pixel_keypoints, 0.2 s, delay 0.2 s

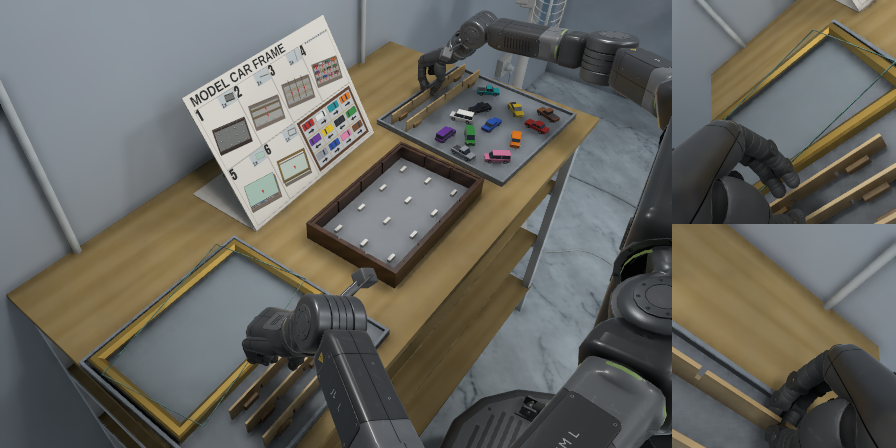R 246 -350 1528, 2 71 71, -74 -47 49, 0, tips 15 38 124, 24 52 125, 6 53 125, -10 40 61, -21 40 54. L -78 203 893, 2 70 71, 80 42 -44, 16, tips 15 -31 124, 23 -62 126, 6 -62 125, -10 -40 66, -22 -39 59. Base. Camera 868, -1 -71 -71

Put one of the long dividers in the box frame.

R597228493596294494589290494t500506498i498496499m500499499r500501497l500501497 L441627500458707499438687501t500500500i501500500m500500500r500500499l500500500 B500500500
